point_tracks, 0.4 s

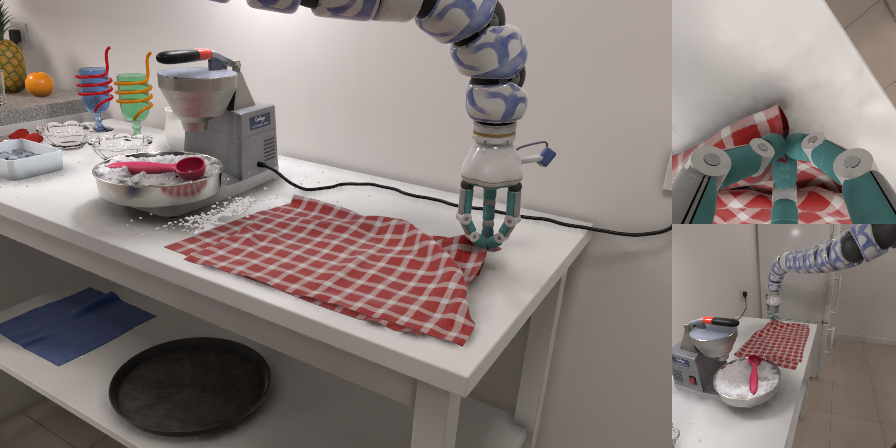R 228 20 941, 3 92 39, -23 39 -89, 1, tips 0 -7 147, 7 5 148, -8 5 146. Camera 406, 3 -93 -36
0: (491.4, 159.7, 0.895)
1: (486.5, 233.4, 0.950)
2: (486.3, 239.0, 0.932)
3: (0.000, -0.007, 0.147)
4: (0.007, 0.005, 0.148)
5: (-0.008, 0.005, 0.146)

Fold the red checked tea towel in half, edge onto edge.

0: (503.3, 158.4, 0.914)
1: (505.4, 221.3, 0.995)
2: (505.8, 241.5, 0.936)
3: (0.000, 0.025, 0.122)
4: (-0.032, -0.018, 0.106)
5: (0.029, -0.016, 0.109)
